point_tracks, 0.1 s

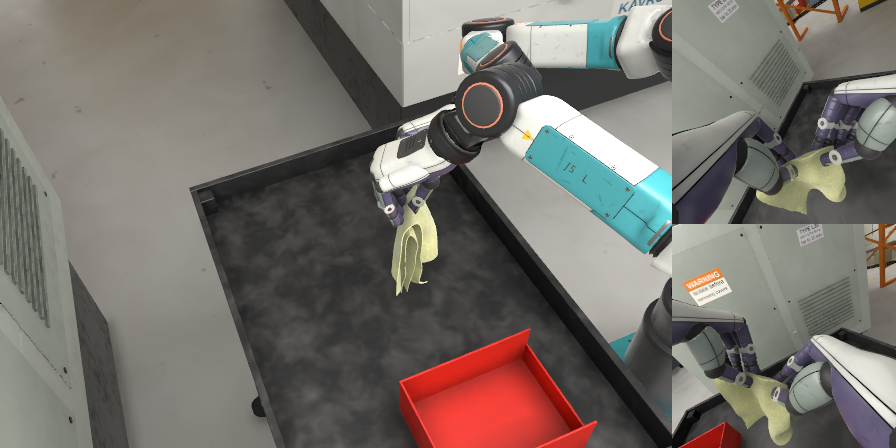R 110 -50 899, -18 96 -19, -97 -14 22, 0, tips 15 38 123, 22 55 121, 2 51 124, -13 48 120, -28 50 106. L 89 -28 852, 8 66 74, 97 12 -21, 1, tips 16 -35 123, 23 -50 120, 6 -51 124, -13 -49 120, -28 -50 106. Camera 1698, -8 -66 -74
0: (426.6, 108.1, 0.922)
1: (420.6, 188.3, 0.897)
2: (406.3, 186.4, 0.901)
3: (0.015, 0.038, 0.123)
4: (0.022, 0.055, 0.121)
5: (0.002, 0.051, 0.124)
6: (-0.013, 0.048, 0.120)
7: (-0.028, 0.050, 0.106)
10: (401.8, 133.1, 0.762)
11: (409.8, 203.2, 0.849)
12: (394.1, 201.5, 0.854)
13: (0.016, -0.035, 0.123)
14: (0.023, -0.050, 0.120)
15: (0.006, -0.051, 0.124)
16: (-0.013, -0.049, 0.120)
17: (-0.028, -0.050, 0.106)

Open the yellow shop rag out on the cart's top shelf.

0: (426.7, 108.1, 0.922)
1: (420.5, 188.2, 0.897)
2: (406.4, 186.4, 0.901)
3: (0.018, 0.063, 0.111)
4: (0.020, 0.044, 0.117)
5: (0.005, 0.041, 0.119)
10: (401.7, 133.1, 0.762)
11: (409.3, 203.2, 0.849)
12: (394.4, 201.6, 0.854)
13: (0.017, -0.055, 0.115)
14: (0.021, -0.044, 0.117)
15: (0.005, -0.047, 0.121)
16: (-0.013, -0.052, 0.120)
17: (-0.028, -0.053, 0.107)
